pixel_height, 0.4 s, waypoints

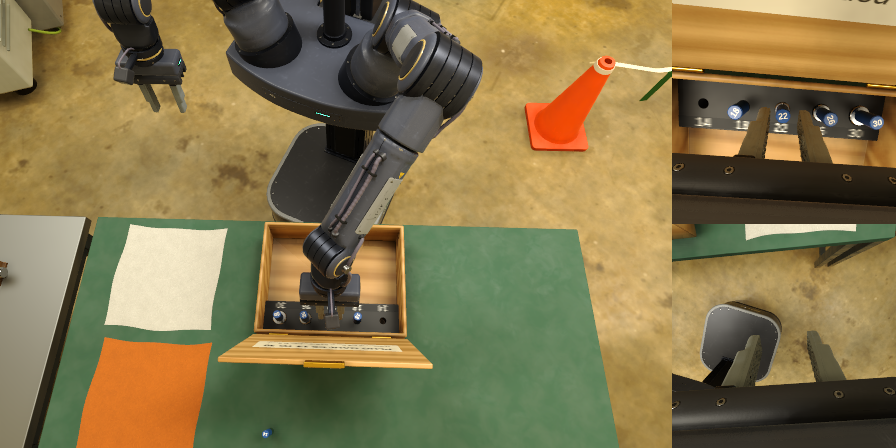R -355 729 561, 0 99 -17, -100 0 3, 45. L -19 881 157, -1 96 -28, -100 0 3, 27. Base. Camera 1002, -1 93 37, 100 1 0

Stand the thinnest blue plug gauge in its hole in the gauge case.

R166111267495488499507 L330301168500500500500
